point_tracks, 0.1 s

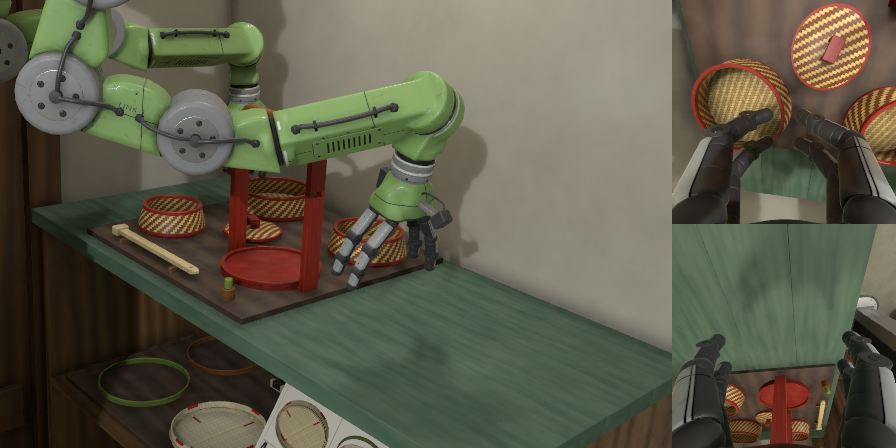R 72 60 1302, -20 86 47, -78 15 -60, 126, tips 18 -74 147, 18 74 147, -18 74 147, -18 -74 147. L -176 -104 1789, 1 92 40, -73 28 -62, 24, tips 18 20 147, 18 -20 147, -18 -20 147, -18 20 146. Base. Camera 1405, 8 -94 -33
0: (404.1, 192.3, 1.245)
1: (420.8, 255.8, 1.346)
2: (345.5, 273.3, 1.258)
3: (0.018, -0.074, 0.147)
4: (0.018, 0.074, 0.147)
5: (-0.018, 0.074, 0.147)
6: (-0.018, -0.074, 0.147)
10: (244.4, 113.0, 1.741)
11: (238.6, 173.5, 1.775)
12: (255.8, 168.3, 1.803)
13: (0.018, 0.020, 0.147)
14: (0.018, -0.020, 0.147)
15: (-0.018, -0.020, 0.147)
16: (-0.018, 0.020, 0.146)
base: (0.000, 0.000, 0.000)

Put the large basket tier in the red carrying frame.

0: (404.7, 192.7, 1.246)
1: (421.2, 256.3, 1.346)
2: (346.0, 273.6, 1.258)
10: (243.0, 126.2, 1.755)
11: (237.2, 186.0, 1.789)
12: (254.2, 180.7, 1.816)
15: (-0.018, -0.019, 0.146)
16: (-0.018, 0.020, 0.147)
